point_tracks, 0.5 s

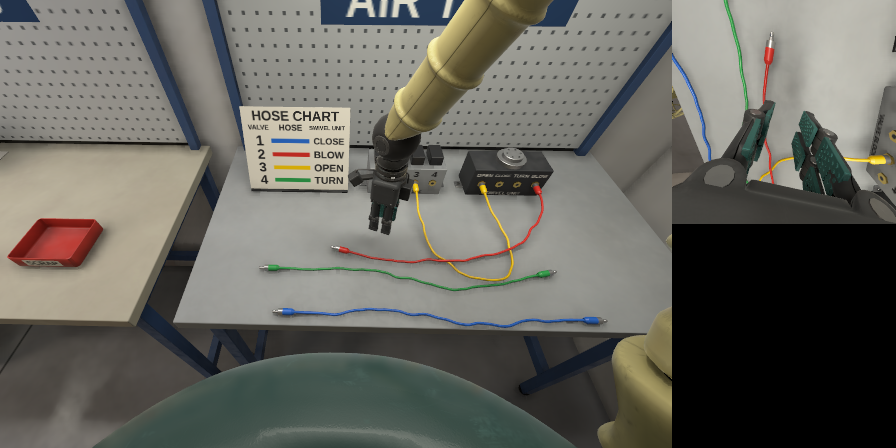R 112 -12 733, 1 64 77, 38 -72 58, 35. Base. Camera 1523, 0 -64 -77
0: (388.0, 180.8, 0.641)
1: (378.5, 226.4, 0.717)
2: (385.2, 210.1, 0.749)
base: (0.000, 0.000, 0.000)

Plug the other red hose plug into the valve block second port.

0: (348.9, 199.9, 0.660)
1: (344.2, 242.6, 0.735)
2: (350.3, 225.7, 0.769)
